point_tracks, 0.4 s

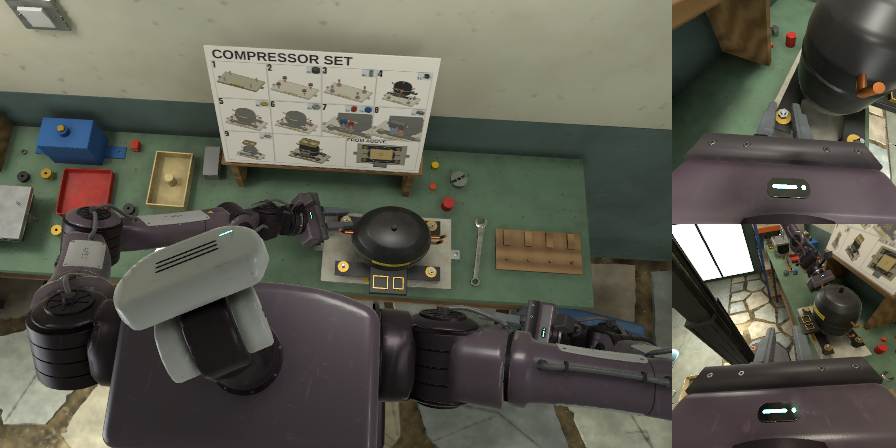R 273 187 1086, -89 -9 46, 26 -92 31, 24. L 21 -12 1358, 82 -3 57, 24 92 -31, 21. Base. Camera 1339, 0 -32 -95
0: (552.1, 336.4, 1.031)
1: (481.3, 336.3, 1.079)
2: (485.5, 313.2, 1.093)
10: (299.3, 218.9, 1.290)
11: (346.3, 225.9, 1.351)
12: (341.8, 209.6, 1.364)
base: (0.000, 0.000, 0.000)

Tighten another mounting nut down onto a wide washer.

0: (552.1, 336.2, 1.032)
1: (481.4, 336.1, 1.080)
2: (485.6, 312.9, 1.093)
10: (304.1, 230.4, 1.281)
11: (348.6, 225.4, 1.352)
12: (339.7, 210.9, 1.363)
